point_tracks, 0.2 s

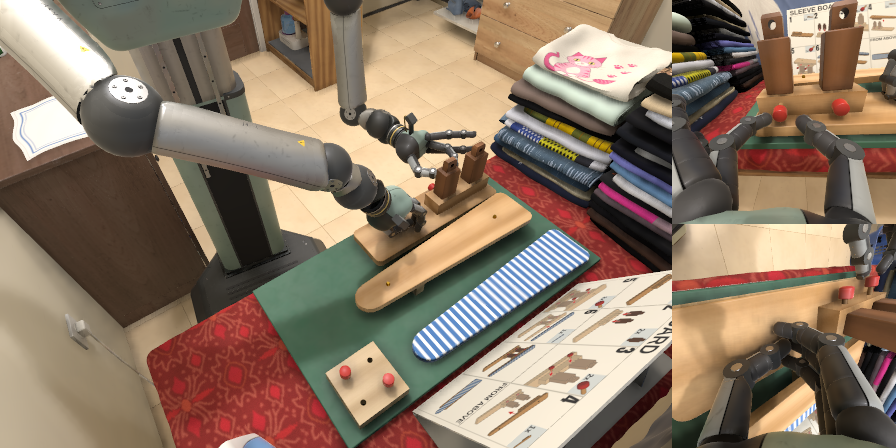R 156 -4 885, 54 25 81, 64 -74 -19, 0, tips 0 -1 142, 23 -2 141, 0 11 148, -23 2 144. L 261 -133 981, 62 57 -53, -76 62 -21, 26, tips 0 23 144, 23 -102 129, 0 -21 146, -23 -99 132. Camera 730, -6 -64 -76
0: (383.2, 205.2, 0.789)
1: (404.8, 224.7, 0.887)
2: (411.1, 217.7, 0.884)
3: (0.000, -0.001, 0.142)
4: (0.023, -0.002, 0.141)
5: (0.000, 0.011, 0.148)
6: (-0.023, 0.002, 0.144)
10: (408.9, 143.2, 1.045)
11: (438.2, 172.8, 0.976)
12: (451.9, 161.2, 0.986)
13: (0.000, 0.023, 0.144)
14: (0.023, -0.102, 0.129)
15: (0.000, -0.021, 0.146)
16: (-0.023, -0.099, 0.132)

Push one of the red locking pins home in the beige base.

0: (382.9, 207.8, 0.797)
1: (404.2, 227.3, 0.895)
2: (410.5, 220.5, 0.892)
3: (0.000, -0.002, 0.142)
4: (0.023, 0.003, 0.145)
5: (0.000, 0.002, 0.145)
6: (-0.023, 0.003, 0.145)
10: (409.1, 143.2, 1.045)
11: (438.8, 172.4, 0.976)
12: (451.6, 161.7, 0.985)
13: (0.000, 0.021, 0.144)
15: (0.000, -0.018, 0.146)
16: (-0.023, -0.103, 0.128)
